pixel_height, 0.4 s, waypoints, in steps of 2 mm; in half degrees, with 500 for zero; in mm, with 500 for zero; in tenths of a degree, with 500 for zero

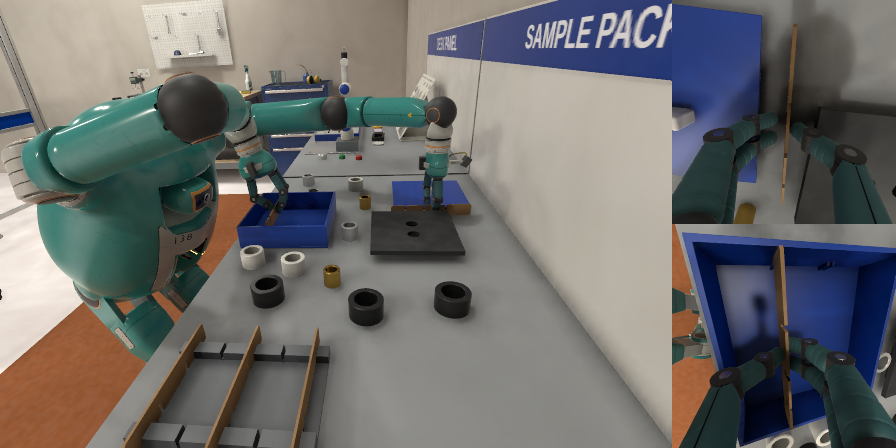R -169 341 824, 27 96 2, 96 -27 -9, 0, tips 0 -6 143, 12 7 146, -12 7 146. L 231 373 850, 0 100 2, -6 2 -100, 14, tips 0 16 145, 12 -15 146, -12 -15 146. Base. Camera 1247, -2 43 90, 100 5 0

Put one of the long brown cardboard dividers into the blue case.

R275209450497502502500t500521488i500481490m500481491 L432206437500500500501t500500500i500500500m500500500 B500500500
